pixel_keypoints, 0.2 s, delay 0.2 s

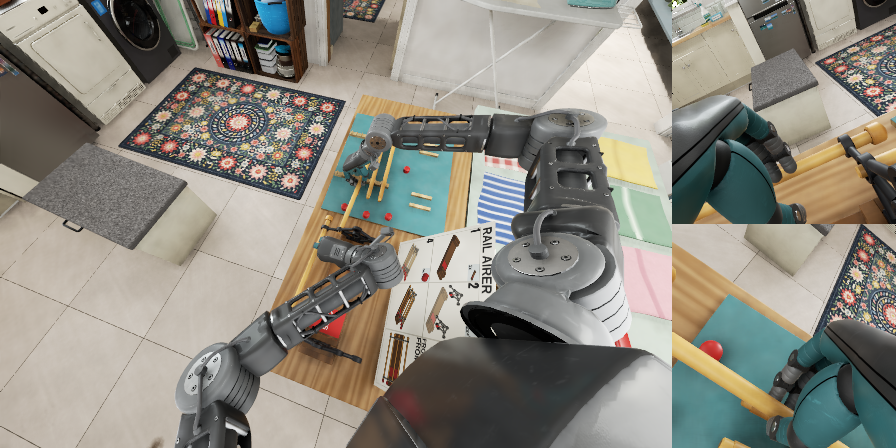R 83 -146 788, 31 50 81, -88 -16 44, 9, tips 15 35 123, 24 59 124, 6 59 125, -10 43 56. L -10 74 657, -6 19 98, 94 33 -1, 28, tips 15 -26 124, 24 -68 125, 6 -68 125, -10 -40 66. Base. Camera 1588, 0 -42 -91

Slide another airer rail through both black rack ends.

R513402496524439499520438494t502523490i498487495m499488494r500499500 L498528502503540500488532501t500500500i500500500m500500500r500500500 B500500500
